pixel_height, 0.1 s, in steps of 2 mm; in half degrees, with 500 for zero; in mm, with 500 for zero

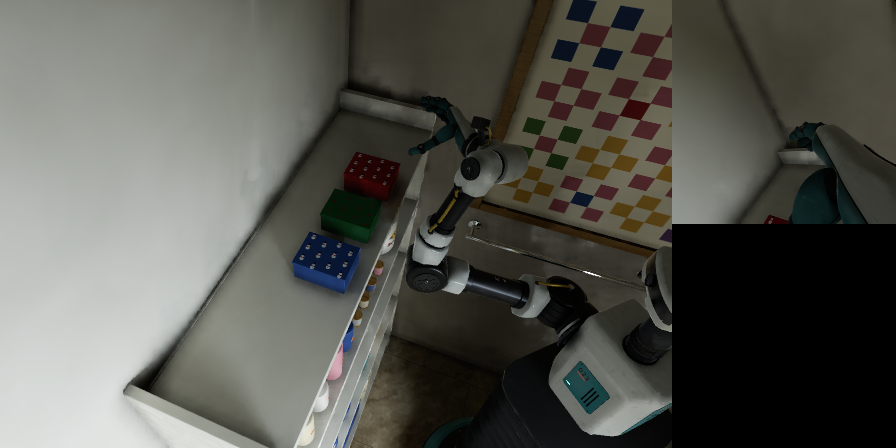R 189 635 845, -85 39 35, 26 -26 93, 96, tips 15 -24 116, 21 118 117, 4 118 118, -13 119 114, -28 115 94. Camera 2274, 1 75 66, 100 -1 0

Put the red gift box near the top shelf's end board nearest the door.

R414134810489504500500t500500500i500500500m500500500r500500500l500500500
